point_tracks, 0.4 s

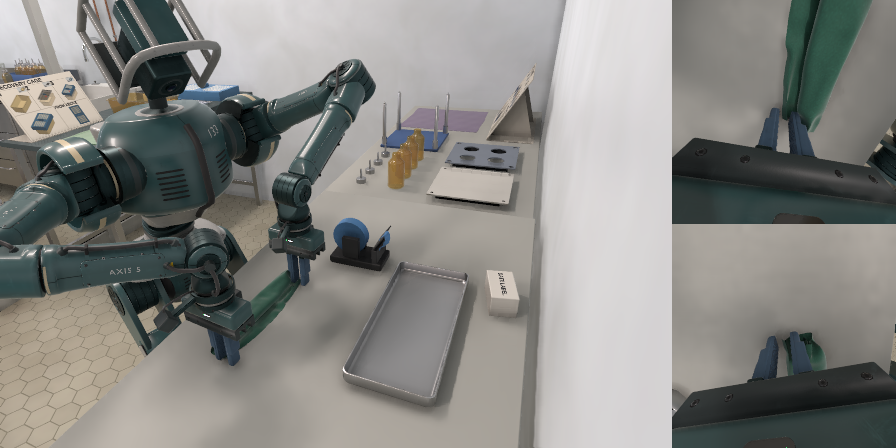R -189 226 751, 4 87 49, -87 -21 44, 18. L -78 116 941, 4 87 48, -87 -21 44, 15. Base. Camera 1440, -5 -88 -48
0: (214.4, 298.6, 0.693)
1: (234.8, 356.9, 0.743)
2: (218.0, 349.4, 0.760)
10: (294.6, 228.6, 0.883)
11: (292.4, 274.4, 0.949)
12: (305.8, 278.6, 0.934)
base: (0.000, 0.000, 0.000)

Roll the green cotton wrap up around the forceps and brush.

0: (214.6, 299.0, 0.693)
1: (234.0, 356.8, 0.744)
2: (218.9, 350.1, 0.759)
10: (294.5, 229.2, 0.885)
11: (293.0, 275.2, 0.950)
12: (304.8, 278.9, 0.936)
